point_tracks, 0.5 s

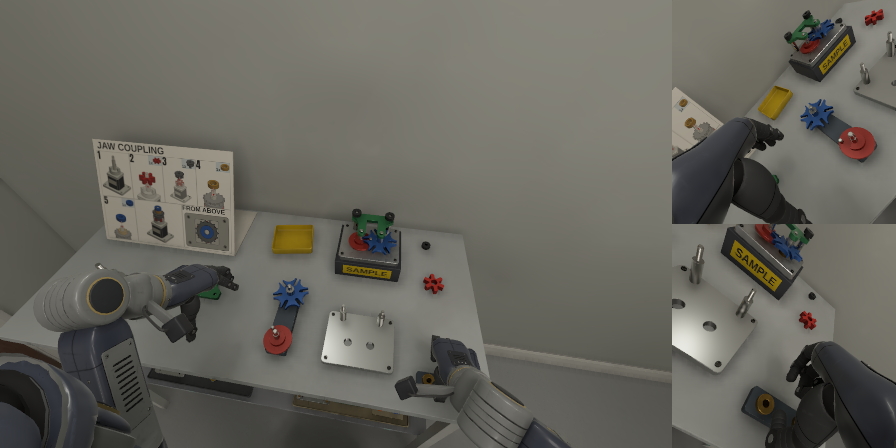R 200 303 588, 0 70 72, 16 -71 69, 22, tips 16 20 107, 17 71 106, 6 44 73, -10 40 65, -21 39 59. L -239 165 562, 0 69 72, -42 65 -63, 96, tips 15 12 123, 21 -106 124, 4 -106 125, -13 -107 122, -28 -104 102. Base. Camera 685, 0 -70 -72
0: (449.9, 349.4, 0.502)
1: (434.0, 383.2, 0.574)
2: (432.5, 361.3, 0.603)
3: (0.016, 0.020, 0.107)
4: (0.017, 0.071, 0.106)
5: (0.006, 0.044, 0.073)
6: (-0.010, 0.040, 0.065)
7: (-0.021, 0.039, 0.059)
10: (189.6, 272.6, 0.476)
11: (189.8, 334.5, 0.526)
12: (231.2, 284.2, 0.599)
13: (0.015, 0.012, 0.123)
14: (0.021, -0.106, 0.124)
15: (0.004, -0.106, 0.125)
16: (-0.013, -0.107, 0.122)
17: (-0.028, -0.104, 0.102)
base: (0.000, 0.000, 0.000)

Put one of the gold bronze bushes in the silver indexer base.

0: (447.6, 354.8, 0.510)
1: (432.2, 389.0, 0.580)
2: (430.6, 364.6, 0.612)
3: (0.016, 0.018, 0.107)
4: (0.017, 0.076, 0.108)
5: (0.006, 0.044, 0.074)
10: (222.3, 295.7, 0.471)
11: (217.7, 355.4, 0.521)
12: (259.1, 303.9, 0.592)
